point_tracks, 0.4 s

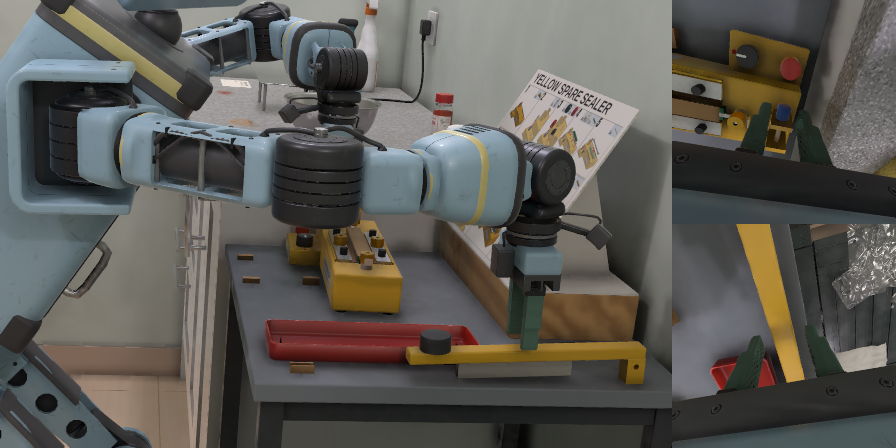R 237 137 1422, -4 97 26, 14 26 -95, 47. L -10 -52 1881, -9 96 25, -9 -26 96, 29. Base. Camera 536, 9 -96 -25
0: (529.7, 240.3, 1.391)
1: (513.6, 322.1, 1.454)
2: (529.5, 340.6, 1.390)
10: (335.6, 121.4, 1.851)
11: (327.9, 188.6, 1.905)
12: (330.5, 195.3, 1.857)
base: (0.000, 0.000, 0.000)

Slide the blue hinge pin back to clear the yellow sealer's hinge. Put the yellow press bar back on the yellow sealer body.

0: (528.5, 247.3, 1.396)
1: (512.7, 328.5, 1.459)
2: (528.4, 347.3, 1.395)
10: (335.0, 124.0, 1.851)
11: (327.7, 190.9, 1.906)
12: (330.2, 197.9, 1.858)
